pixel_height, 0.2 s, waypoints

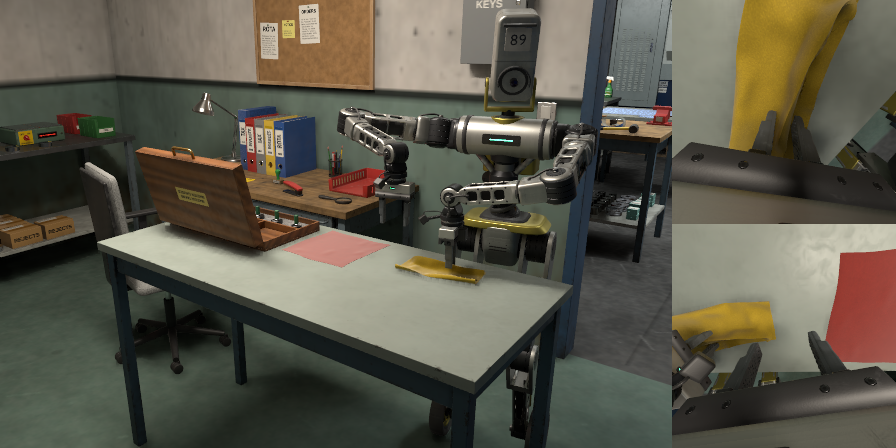R 172 538 1719, -1 100 0, -90 -1 44, 64. L 335 651 1649, 1 100 0, 44 0 90, 22. Base. Camera 680, 0 30 95, 100 1 0

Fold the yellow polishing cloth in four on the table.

R393219142501500499500 L449266015500500500501 B500500500
